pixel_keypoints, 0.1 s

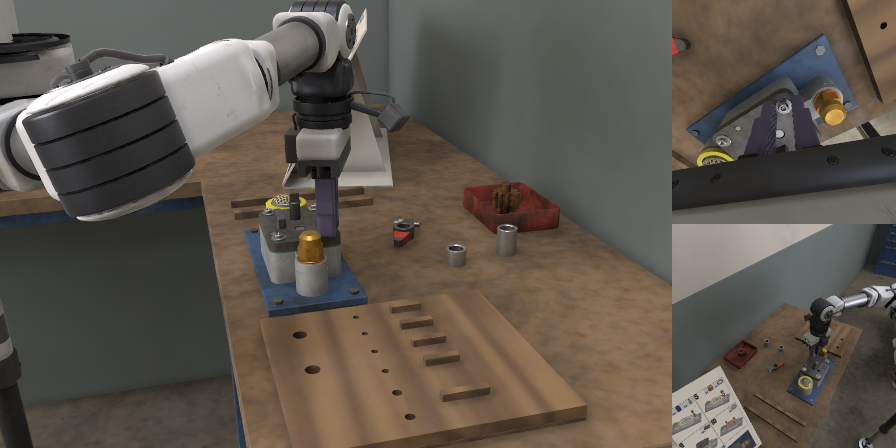R -9 -3 855, 3 93 36, -13 36 -92, 18. Base. Camera 383, -3 -93 -36

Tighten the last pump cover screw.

R488350500487488499497504501 B500500500
